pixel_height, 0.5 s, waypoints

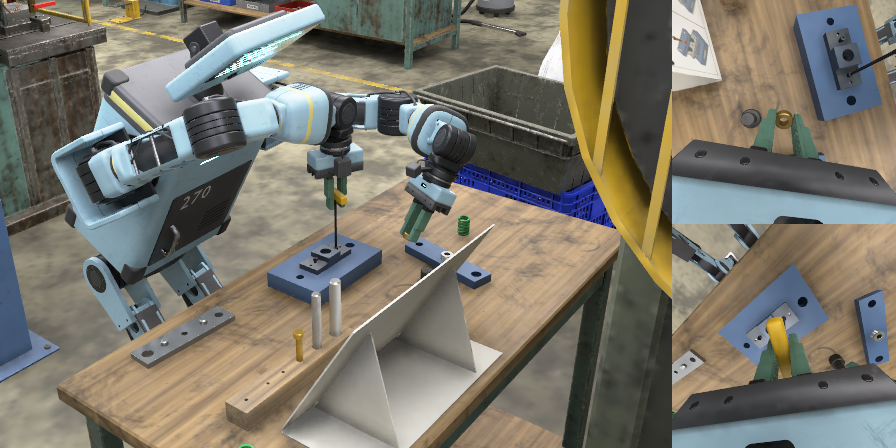R -6 775 1604, 0 100 0, 89 0 45, 15. L 151 821 1546, -43 88 -20, -43 0 90, 22. Base. Camera 940, 0 46 89, 100 1 0

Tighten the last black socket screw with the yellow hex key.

R335196177500500500485 L409232120500499500478 B500500500
